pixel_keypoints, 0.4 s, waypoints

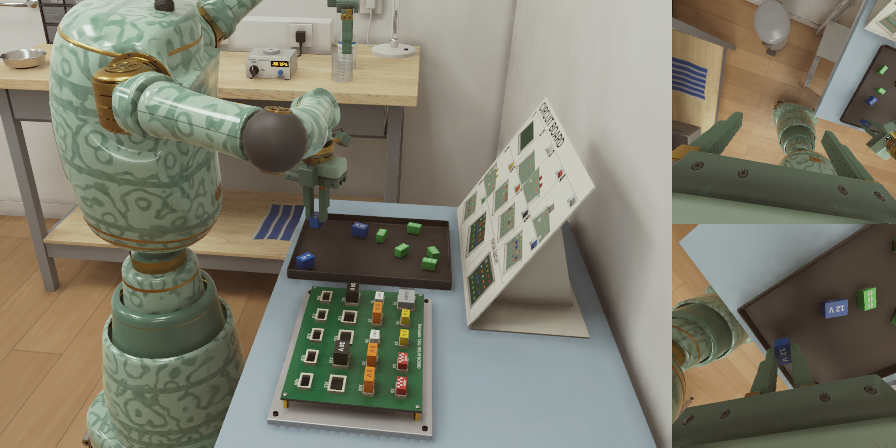R -39 -20 1283, 0 88 47, 91 20 -36, 19. L 26 -410 1457, 0 88 48, -4 48 -88, 110. Base. Camera 654, 0 -88 -48

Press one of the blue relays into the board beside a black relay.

R491403381486496384496498390 L511147500 B500500500
